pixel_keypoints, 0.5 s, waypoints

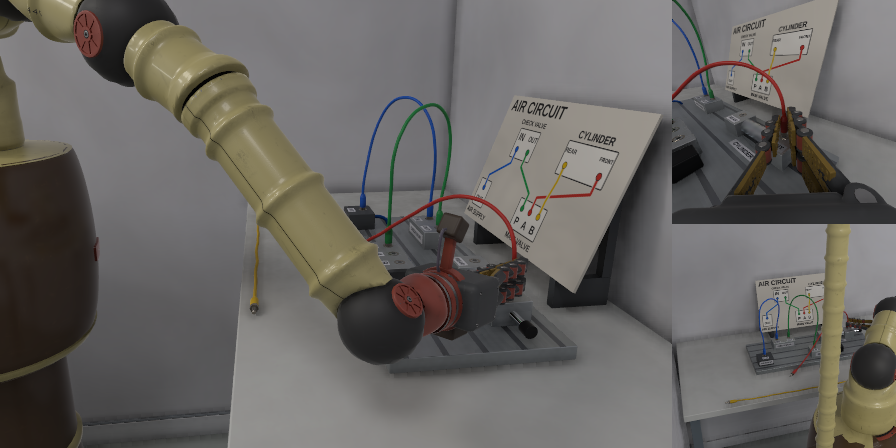R 228 66 711, 67 -9 74, 74 16 -65, 11. Camera 1138, 0 -96 -29

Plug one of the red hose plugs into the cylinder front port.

R623614508661586502675591513
